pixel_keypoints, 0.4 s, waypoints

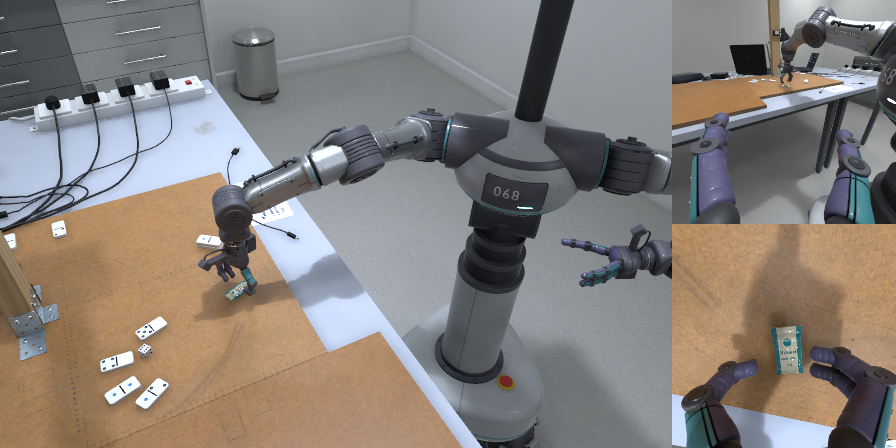R -180 113 968, -6 81 59, -74 -43 52, 37, tips 0 -25 84, 8 24 85, -8 24 85. L 398 60 876, -100 3 8, 5 -57 82, 83, tips 0 50 96, 8 -49 97, -8 -49 97. Camera 726, -1 -77 -64

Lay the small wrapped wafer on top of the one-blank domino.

R395515498411600504392579501t500500500i500500499m500500500 L813550500
